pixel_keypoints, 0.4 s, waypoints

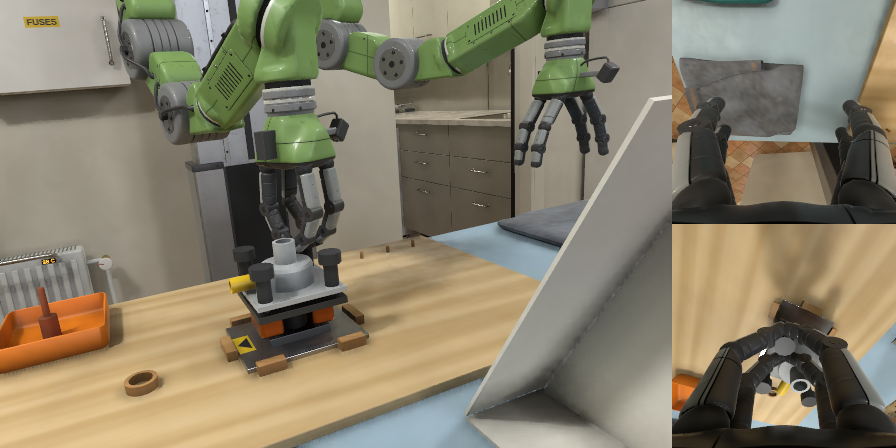R -39 18 610, 9 96 25, 76 10 -65, 0, tips 19 -4 145, 18 5 146, -18 5 146, -18 -4 146. L 376 -119 833, 9 96 25, -91 18 -38, 126, tips 18 74 147, 18 -74 147, -18 -74 147, -18 74 147. Base. Camera 280, -9 -96 -25

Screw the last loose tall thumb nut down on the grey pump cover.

R457372500457518509478522490t500487501i500512501m500511500r500487501 L725281500690401500754384500
